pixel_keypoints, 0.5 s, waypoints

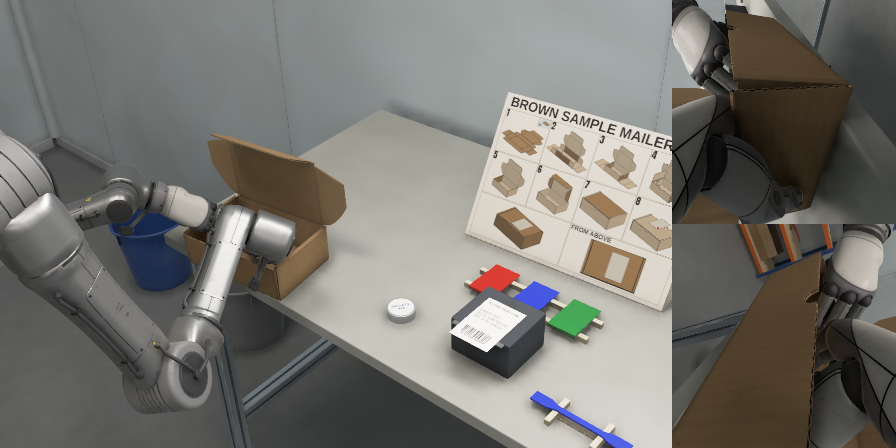R -129 70 1726, 37 38 85, -76 -40 51, 53, tips 13 16 134, 25 86 136, 7 86 135, -12 86 131. L -239 2 1815, 52 15 84, -80 -27 54, 7, tips 17 -39 134, 24 -63 134, 7 -61 135, -11 -62 131. Base. Camera 1846, -8 -82 -57

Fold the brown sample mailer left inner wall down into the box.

R410524503447566505426547501t500502500i501495500m500499500r500500500 L351497505385508504391512506t497495498i500500500m500502499r500500500 B500500500
